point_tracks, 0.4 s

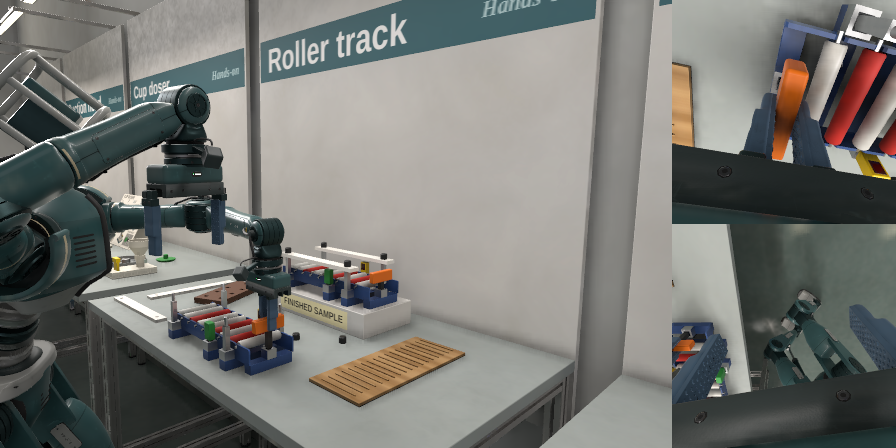R -232 28 764, -1 99 13, -56 10 -82, 110. L -152 225 1097, 0 99 14, -68 -10 72, 15. Base. Camera 468, 1 -99 -13
0: (185.0, 164.1, 0.749)
1: (218.9, 235.8, 0.817)
2: (151.6, 247.0, 0.711)
10: (266.7, 270.5, 1.081)
11: (263.0, 320.5, 1.110)
12: (272.2, 324.4, 1.085)
base: (0.000, 0.000, 0.000)

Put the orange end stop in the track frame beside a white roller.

0: (185.0, 164.2, 0.749)
1: (218.9, 235.8, 0.817)
2: (151.7, 247.0, 0.711)
10: (266.6, 275.2, 1.082)
11: (264.9, 325.8, 1.106)
12: (270.1, 328.1, 1.091)
